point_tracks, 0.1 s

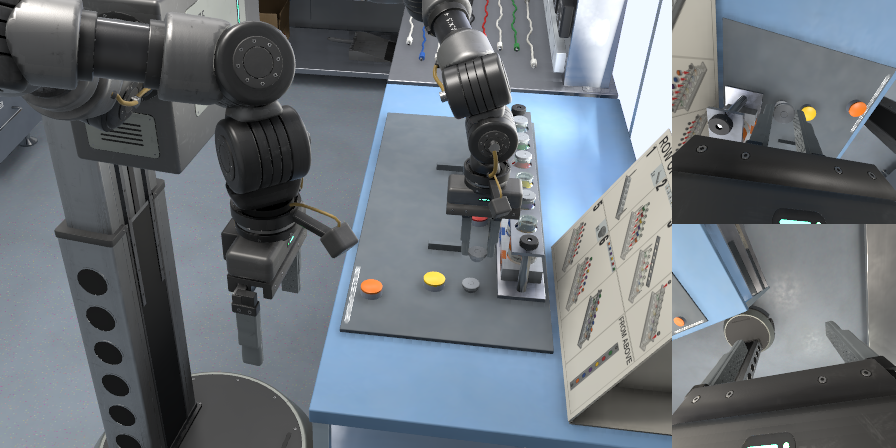R -69 99 893, 0 82 58, -28 56 -78, 110. L 227 37 1315, 1 82 57, -99 -8 12, 29. Base. Camera 915, 0 -82 -58
0: (266.2, 224.5, 0.823)
1: (291.2, 278.3, 0.943)
2: (250.0, 355.5, 0.842)
10: (484.3, 182.5, 1.246)
11: (461.7, 244.9, 1.318)
12: (492.5, 247.3, 1.312)
base: (0.000, 0.000, 0.000)

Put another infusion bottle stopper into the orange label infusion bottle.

0: (266.7, 223.9, 0.824)
1: (291.6, 277.8, 0.944)
2: (250.4, 354.9, 0.842)
10: (504.8, 154.5, 1.249)
11: (483.5, 218.3, 1.320)
12: (508.9, 220.3, 1.315)
